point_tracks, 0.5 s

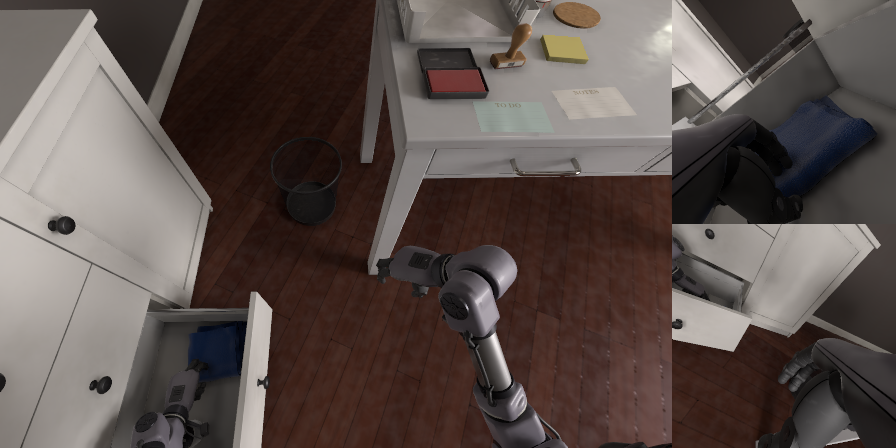R 143 136 672, 0 47 88, -87 -44 24, 60, tips 15 9 125, 24 84 125, 5 84 125, -11 40 66, -27 37 60. L -404 463 909, -2 24 97, 10 97 -24, 31, tips 15 -24 124, 23 -70 125, 5 -70 125, -11 -40 66, -27 -38 60. Base. Head -20 62. Camera 1145, 0 -47 -88
0: (410.4, 265.0, 0.567)
1: (415.3, 292.4, 0.663)
2: (382.5, 275.0, 0.682)
3: (0.015, 0.009, 0.125)
4: (0.024, 0.084, 0.125)
5: (0.005, 0.084, 0.125)
6: (-0.011, 0.040, 0.066)
7: (-0.027, 0.037, 0.060)
10: (183.4, 387.4, 0.792)
11: (201.8, 385.1, 0.903)
12: (201.9, 366.7, 0.915)
13: (0.015, -0.024, 0.124)
14: (0.023, -0.070, 0.125)
15: (0.005, -0.070, 0.125)
16: (-0.011, -0.040, 0.066)
17: (-0.027, -0.038, 0.060)
base: (0.000, 0.000, 0.000)
head: (-0.348, 1.083)

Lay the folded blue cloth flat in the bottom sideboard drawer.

0: (410.6, 264.9, 0.566)
1: (415.4, 292.3, 0.663)
2: (382.6, 274.9, 0.682)
3: (0.016, 0.009, 0.125)
4: (0.024, 0.085, 0.125)
5: (0.005, 0.085, 0.124)
6: (-0.011, 0.040, 0.067)
10: (183.8, 381.1, 0.795)
11: (201.9, 379.4, 0.904)
12: (202.3, 368.7, 0.914)
13: (0.016, -0.038, 0.122)
14: (0.022, -0.062, 0.124)
15: (0.005, -0.062, 0.124)
16: (-0.011, -0.040, 0.061)
17: (-0.027, -0.038, 0.055)
head: (-0.350, 1.082)
